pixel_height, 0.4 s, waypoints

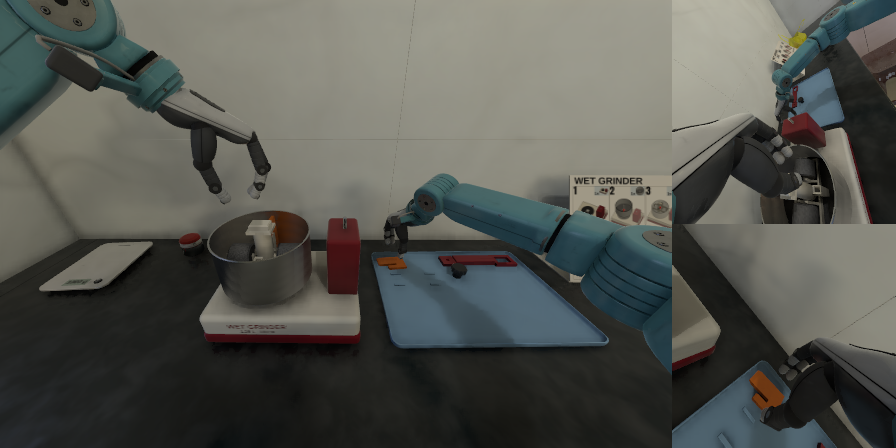R 166 366 519, 0 100 -1, -21 1 98, 55, tips 15 12 125, 21 82 125, 4 82 125. L -147 125 321, 0 100 0, -85 0 -53, 26, tips 15 -26 124, 21 -67 126, 4 -67 125. Base. Head 0 29. Camera 456, 0 49 87, 100 0 0

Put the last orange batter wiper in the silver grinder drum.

R390250055501512500501t500500500i500501500m499500500 L238190333500500500499t500500500 B500500500
